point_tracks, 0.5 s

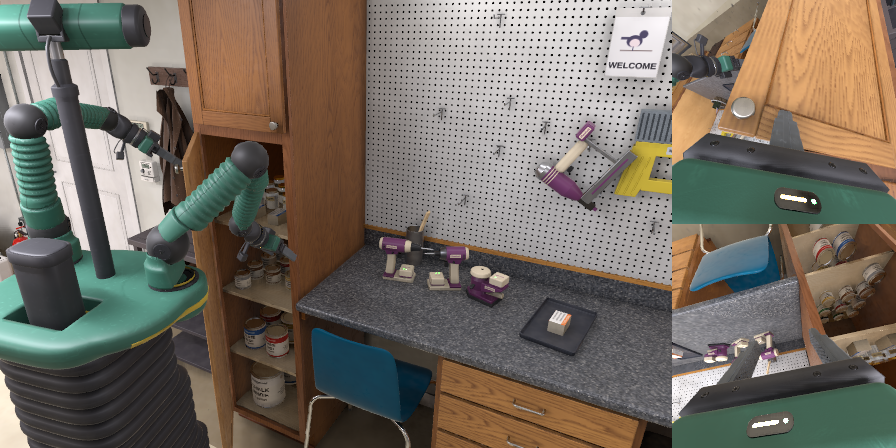R -187 104 1720, 38 39 84, -86 -19 48, 84. L -525 -203 1679, 72 47 51, -37 -35 86, 0. Base. Camera 1989, -2 -92 -39
0: (263.4, 240.5, 1.620)
1: (293.2, 256.4, 1.695)
2: (268.9, 249.9, 1.745)
10: (146.9, 143.1, 1.618)
11: (179.1, 162.1, 1.688)
12: (179.7, 163.6, 1.671)
base: (0.000, 0.000, 0.000)

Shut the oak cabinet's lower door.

0: (263.4, 240.4, 1.620)
1: (293.2, 256.3, 1.695)
2: (268.9, 249.9, 1.745)
10: (170.6, 143.7, 1.625)
11: (201.5, 160.7, 1.702)
12: (203.0, 162.1, 1.686)
